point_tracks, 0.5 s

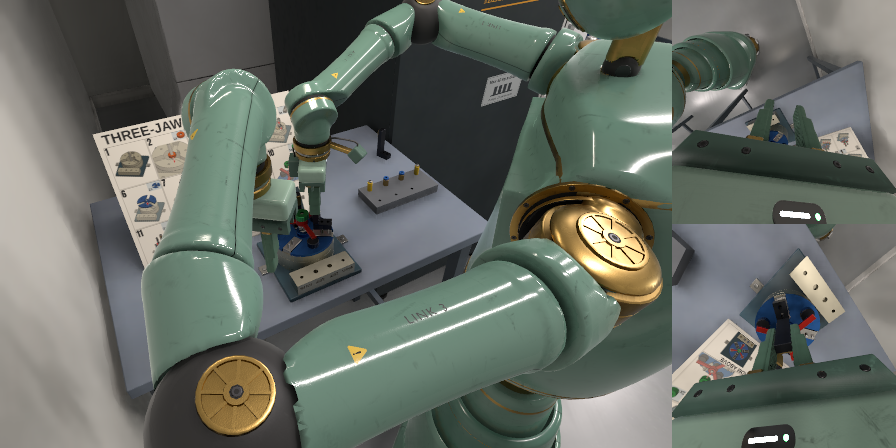R -42 -40 850, 0 75 67, -2 67 -75, 19. L -104 47 559, 1 75 66, -98 -11 14, 28. Base. Camera 685, 0 -75 -67
0: (312.0, 152.6, 0.770)
1: (314.7, 197.4, 0.865)
2: (313.6, 209.7, 0.835)
10: (242.5, 185.8, 0.479)
11: (239.3, 256.5, 0.562)
12: (274.2, 260.8, 0.555)
base: (0.000, 0.000, 0.000)

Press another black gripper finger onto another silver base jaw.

0: (311.3, 154.5, 0.773)
1: (313.9, 201.8, 0.861)
2: (313.3, 208.1, 0.845)
10: (242.4, 185.9, 0.479)
11: (239.2, 256.5, 0.562)
12: (274.1, 260.8, 0.555)
